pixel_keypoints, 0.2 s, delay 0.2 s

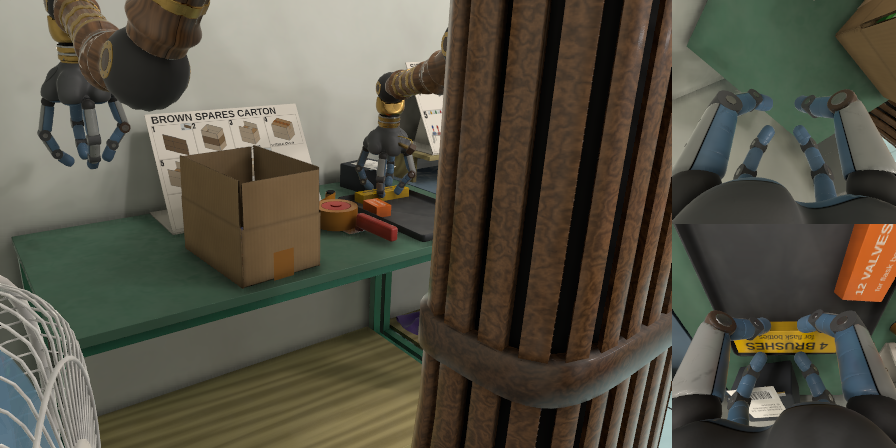R 136 -105 1673, -4 91 41, -97 -14 21, 58, tips 0 -39 178, 40 -1 178, -2 39 178, -47 -6 178. L -486 -135 1150, -4 92 39, 83 -18 52, 50, tips 0 35 179, 35 0 179, 0 -35 179, -35 0 179. Base. Camera 1296, 1 -94 -33

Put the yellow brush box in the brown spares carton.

R548363491555427492534423489t500507497i493503497m503492497r509504498 L245304501274393502232400499i500500500m500500500r500500500 B500500501
